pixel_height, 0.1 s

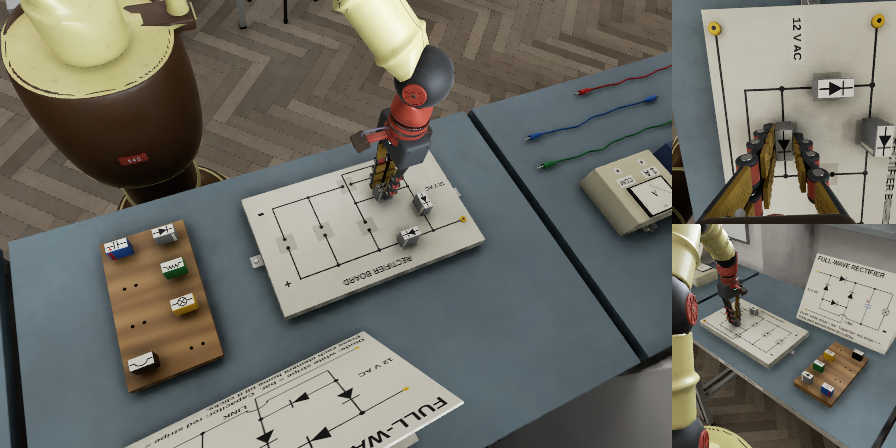R 160 683 446, 0 100 0, 39 0 -92, 19. Camera 743, 8 88 46, 100 -9 0

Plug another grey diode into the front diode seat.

R384186055500500500519
